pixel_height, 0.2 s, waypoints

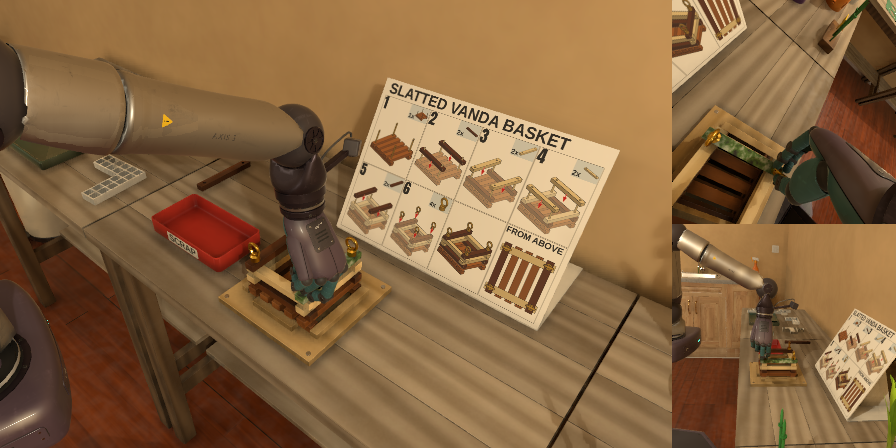R -47 558 589, -35 89 28, 62 45 -65, 5, tips 15 37 124, 24 55 126, 6 59 124, -10 41 57, -21 41 52. Base. Camera 672, 0 61 79, 100 1 0

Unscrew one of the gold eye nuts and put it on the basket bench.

R305279114501427500495t501514495i498491496m500495498r500500500l500500500 B500500500
